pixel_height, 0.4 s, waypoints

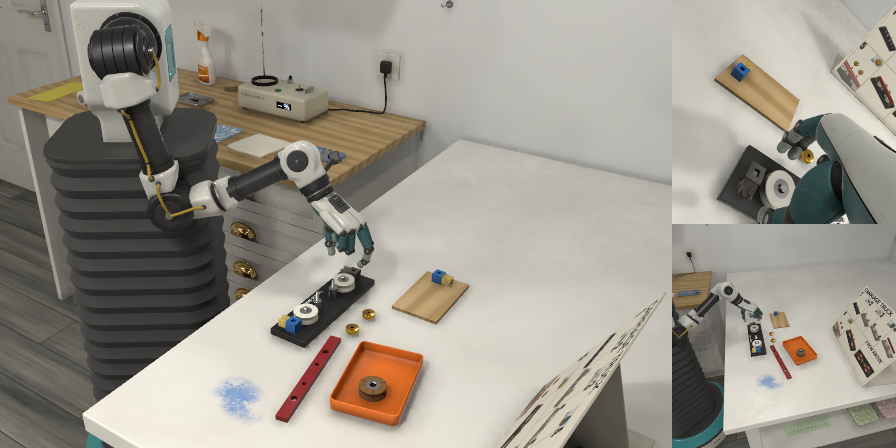R 28 746 1263, 0 100 0, 84 0 -54, 59, tips 15 10 124, 24 83 125, 7 84 125, -10 40 66, -21 39 59. Base. Camera 825, 0 47 88, 100 -1 0

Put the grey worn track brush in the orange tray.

R350256068500500500501t500500500i500500500r500500499l500500500 B500500500
